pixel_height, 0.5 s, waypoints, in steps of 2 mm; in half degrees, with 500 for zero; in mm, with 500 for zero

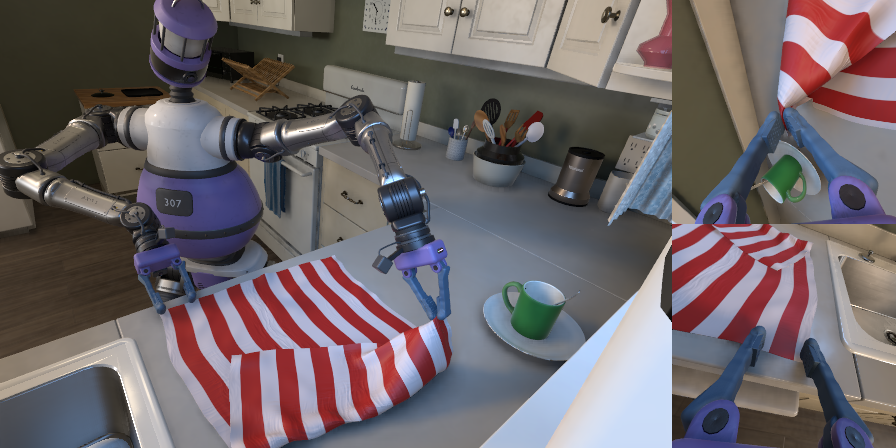R -297 538 597, 56 47 -68, -78 0 -63, 45. L 213 444 499, 37 78 -50, -61 61 51, 2. Camera 1471, 3 49 87, 100 -7 0

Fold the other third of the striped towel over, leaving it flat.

R175300465500500501500 L434289507530516510499
